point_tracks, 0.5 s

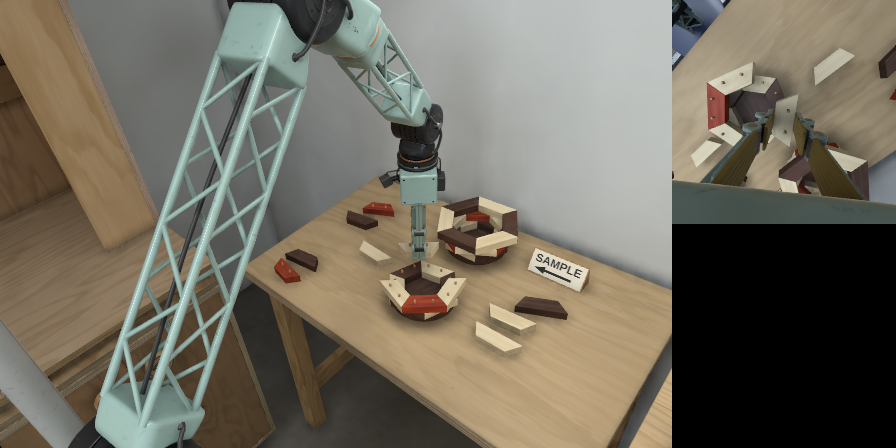R 208 52 1233, 11 79 60, 9 -61 79, 37. Base. Camera 927, -13 -79 -60
0: (417.1, 204.9, 1.161)
1: (418.0, 251.1, 1.210)
2: (417.1, 236.7, 1.255)
base: (0.000, 0.000, 0.000)

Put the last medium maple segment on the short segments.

0: (418.4, 207.4, 1.163)
1: (419.9, 252.1, 1.216)
2: (419.0, 239.8, 1.254)
